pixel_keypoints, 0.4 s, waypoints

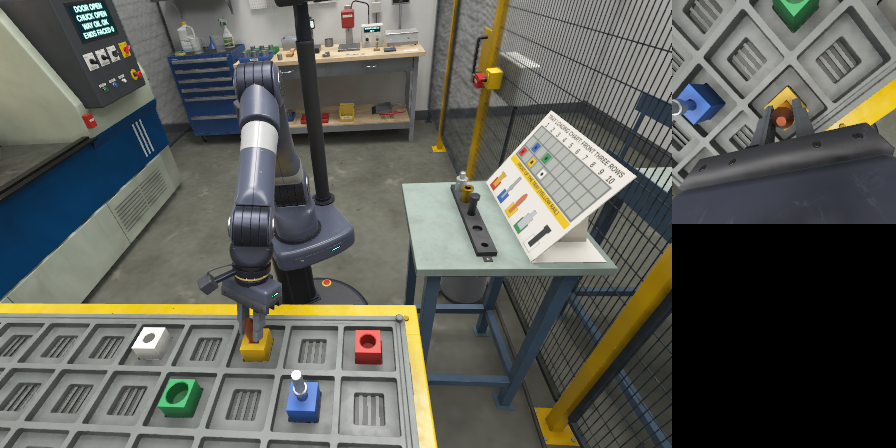R -169 213 660, -10 93 35, -87 -25 43, 26. Base. Camera 678, -8 -79 -61

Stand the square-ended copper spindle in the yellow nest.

R416582507419663515411657498 B500500500
